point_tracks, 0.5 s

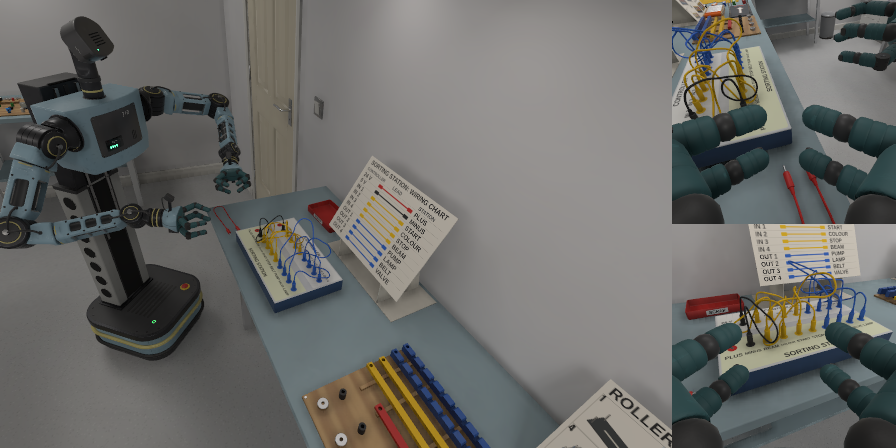R -420 -10 1148, 97 7 21, 14 58 -81, 57, tips 19 -37 119, 19 36 119, -19 36 119, -19 -36 119. L -384 -124 1314, 25 78 -58, -97 14 -22, 22, tips 19 19 109, 19 -19 109, -19 -19 109, -19 19 109. Base. Camera 862, 9 -81 -58
0: (167.7, 217.4, 1.122)
1: (208.8, 213.6, 1.179)
2: (205.1, 226.9, 1.117)
3: (0.019, -0.037, 0.119)
4: (0.019, 0.036, 0.119)
5: (-0.019, 0.036, 0.119)
6: (-0.019, -0.036, 0.119)
10: (230.3, 168.1, 1.383)
11: (226.9, 190.7, 1.309)
12: (238.3, 189.4, 1.318)
13: (0.019, 0.019, 0.109)
14: (0.019, -0.019, 0.109)
15: (-0.019, -0.019, 0.109)
16: (-0.019, 0.019, 0.109)
base: (0.000, 0.000, 0.000)

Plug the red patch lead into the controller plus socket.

0: (167.7, 213.9, 1.113)
1: (206.5, 217.0, 1.199)
2: (207.3, 225.4, 1.133)
5: (-0.019, 0.037, 0.119)
10: (224.4, 170.6, 1.381)
11: (228.8, 196.9, 1.333)
12: (236.2, 190.4, 1.320)
13: (0.019, 0.019, 0.110)
